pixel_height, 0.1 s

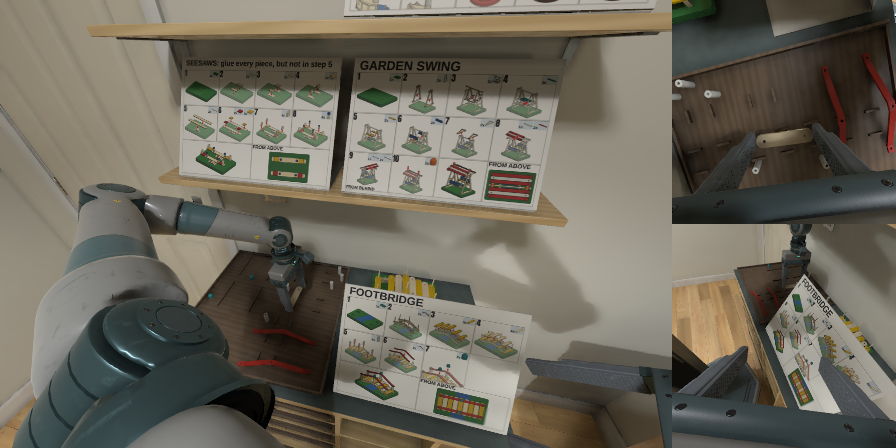R 272 400 123, -53 71 47, 66 0 75, 113. L -134 659 502, 8 100 -3, -30 -1 -95, 89. Base. Head 42 36. Camera 743, 0 59 81, 100 0 0

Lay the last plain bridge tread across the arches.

L315288088500494498495 B500500500
